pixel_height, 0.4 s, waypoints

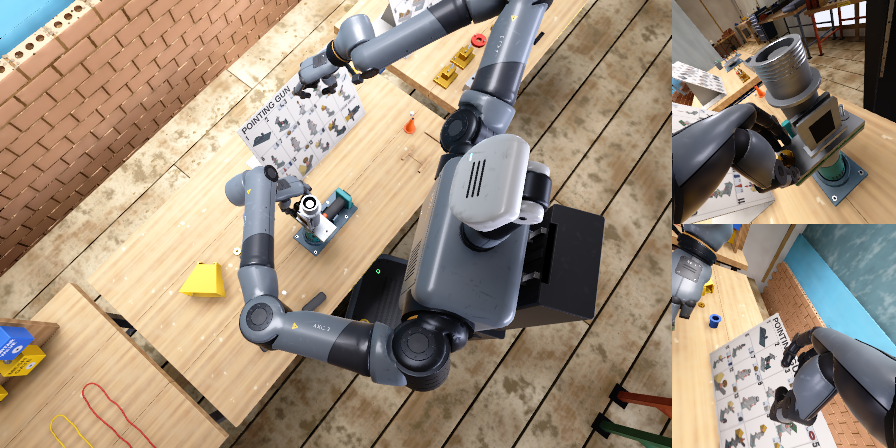R -54 969 665, -1 100 0, -100 -1 -6, 16, tips 17 24 108, 26 68 109, 6 44 75, -13 40 66. L -110 1118 397, 10 99 -13, -80 0 -60, 33, tips 17 -22 124, 26 -72 125, 6 -72 124, -13 -40 66. Base. Camera 1302, 0 96 29, 100 0 0

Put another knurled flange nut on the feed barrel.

R315093334500500500499t500500500i500500500m500500500r500500500 L296202210499491500501t500500500i500500500m500500500r500500500 B500500500
